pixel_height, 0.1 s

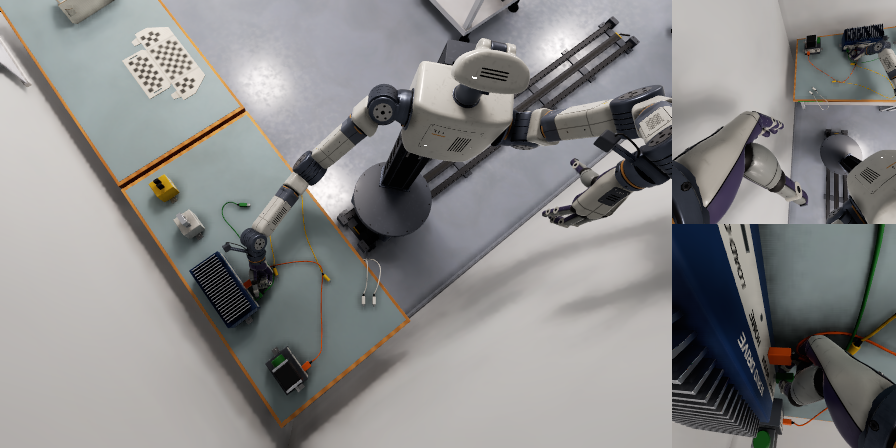R -223 1406 77, -1 15 -99, 13 98 14, 0, tips 8 41 122, 16 61 128, 7 45 63, -10 43 56, -22 42 51. L 517 729 261, 0 87 48, 31 -46 83, 96, tips 15 12 123, 21 -106 124, 4 -106 125, -13 -107 122, -28 -104 102. Base. Camera 1450, 5 97 24, 100 -5 0

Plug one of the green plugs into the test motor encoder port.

R257293042498501503500t508512497i504473490m500500500r500500499l500500500 L561189721500500500500 B500500500
